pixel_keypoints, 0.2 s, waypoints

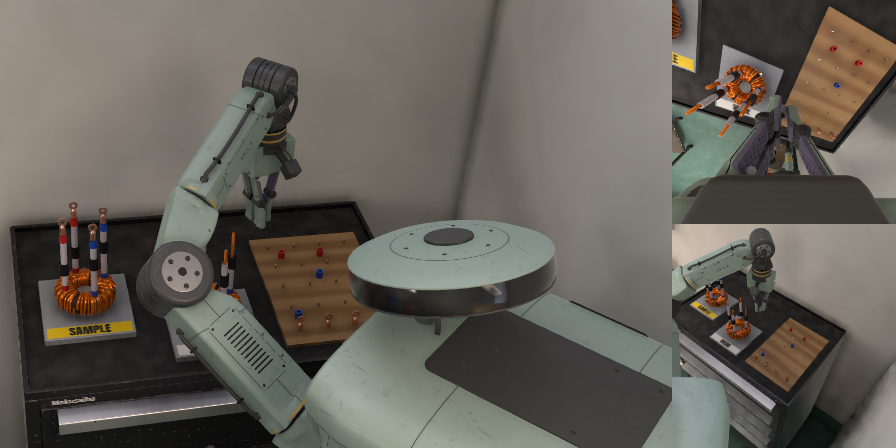R -127 -20 1888, -10 81 57, 79 -29 55, 6. Base. Camera 1244, 10 -82 -56

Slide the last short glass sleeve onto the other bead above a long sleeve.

R411391483402485484413481482 B500500500
